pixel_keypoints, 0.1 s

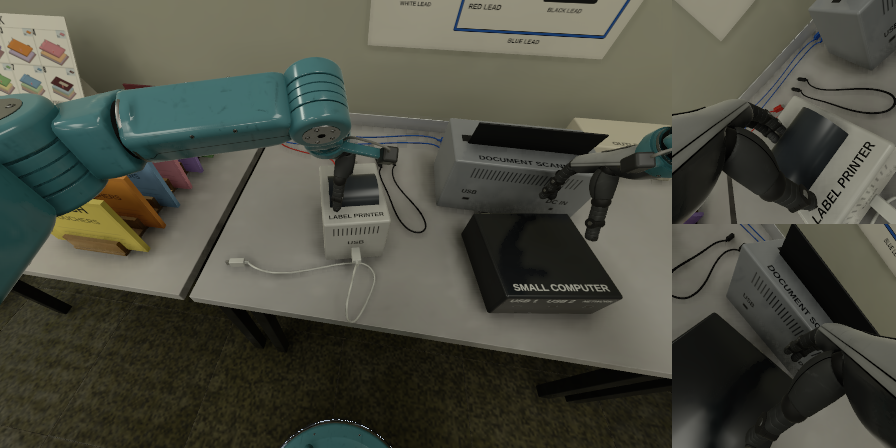R 407 -22 479, -1 78 63, 1 -63 78, 96, tips 15 -12 123, 21 106 124, 4 106 125. L 11 -70 504, -1 67 74, -18 73 -66, 81, tips 15 1 125, 22 -96 125, 5 -93 126. Base. Head 0 52. Camera 493, 0 -61 -79

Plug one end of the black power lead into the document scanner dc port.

R773382499752511504711454495t500500500i500500500m500500500 L507359506500473509508430492t500500500i499516501m500503500 B500500500
